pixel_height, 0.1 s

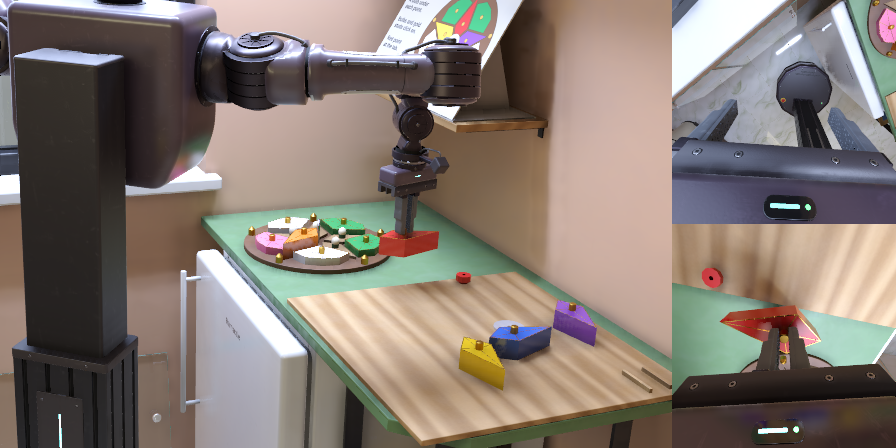R 162 626 1877, -1 100 0, -76 0 -64, 11. L -457 339 2002, 0 100 0, 96 0 -27, 110. Base. Camera 755, 2 32 95, 100 -5 0

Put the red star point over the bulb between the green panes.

R391217128500500500489 L090049415500500500500 B500500500
